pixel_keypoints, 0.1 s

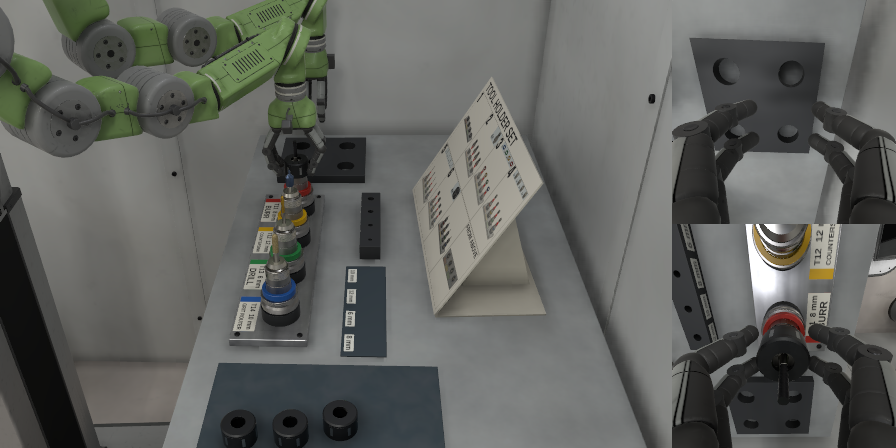R -81 -119 1419, 3 83 56, -100 0 5, 47, tips 18 -31 146, 18 31 147, -18 31 147, -18 -31 147. L -49 -267 1654, 2 83 55, 4 -55 83, 51, tips 18 34 147, 18 -34 147, -18 -34 147, -18 34 146. Base. Camera 812, -3 -83 -55

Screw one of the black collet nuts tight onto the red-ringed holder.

R455329500473406509446417491t500500500i500500500m500499499r500500500 L476256500479319502477340498t500500500i500500500m500500500r500500500 B500500500
